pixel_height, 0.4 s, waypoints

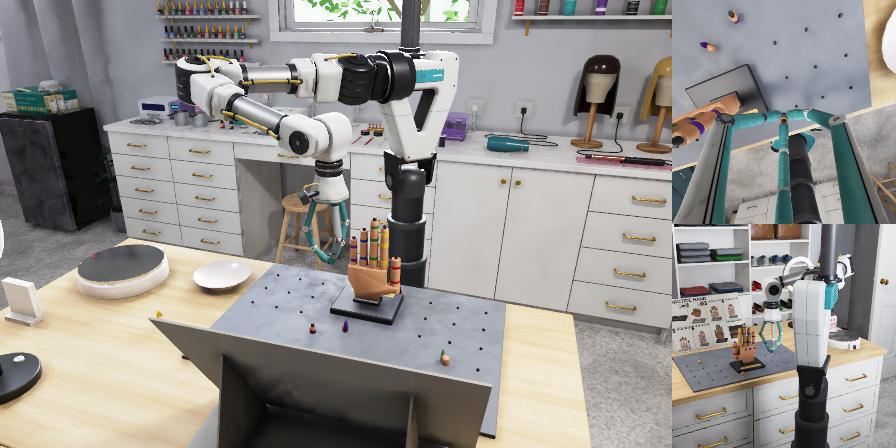R -17 519 1003, 0 100 0, -35 0 94, 10, tips 0 -11 199, 9 5 199, -11 6 199. Base. Camera 611, 0 40 92, 100 1 0

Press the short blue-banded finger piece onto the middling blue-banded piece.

R343223191500512500490t500506497i490495496m509495496 B500500500
